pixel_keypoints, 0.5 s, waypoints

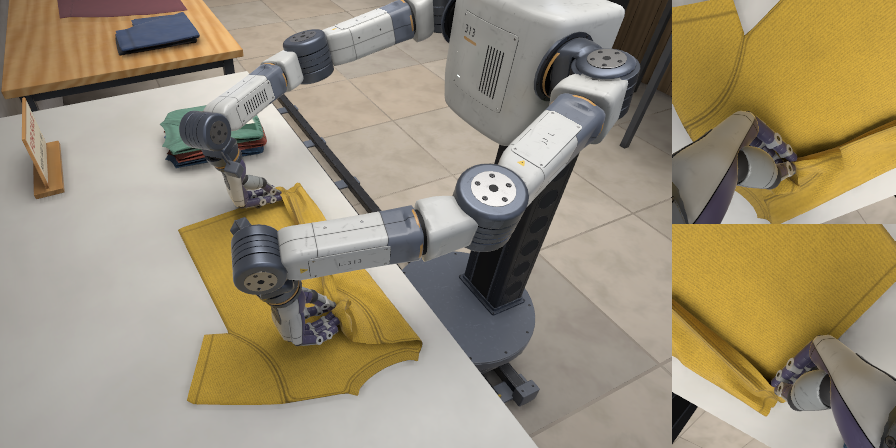R -132 -64 1050, 75 8 65, -43 81 40, 0, tips 14 44 124, 22 50 125, 6 52 127, -12 47 122, -28 49 109. L -16 145 814, 73 11 68, 47 -81 -37, 0, tips 15 -39 125, 23 -51 126, 3 -48 126, -13 -47 122, -28 -49 109. Base. Camera 685, 0 -74 -67

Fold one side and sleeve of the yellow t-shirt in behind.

R390447502441451501437463501t507539476i496475486m499485491r500500500l500500500 L430631505491624504486637504t503475490i496513495m502507496r500500500l500499500
